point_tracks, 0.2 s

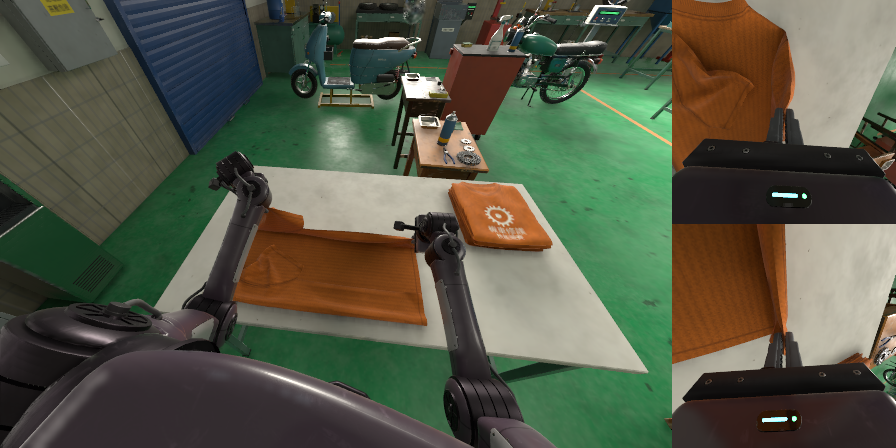R 270 53 763, 5 23 97, 10 -97 23, 4. L -230 -51 722, 4 37 93, 11 -92 37, 3. Base. Head 20 49. Camera 696, 0 -66 -76
0: (426.3, 231.8, 0.647)
1: (414.2, 242.2, 0.760)
2: (414.3, 235.1, 0.766)
10: (249.3, 188.0, 0.611)
11: (264.6, 204.0, 0.726)
12: (263.0, 210.5, 0.718)
base: (0.000, 0.000, 0.000)
head: (0.352, 0.852)

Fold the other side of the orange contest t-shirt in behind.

0: (426.5, 236.5, 0.641)
1: (414.2, 244.1, 0.757)
2: (414.3, 238.2, 0.761)
10: (246.5, 194.3, 0.599)
11: (262.3, 211.0, 0.712)
12: (260.8, 216.7, 0.705)
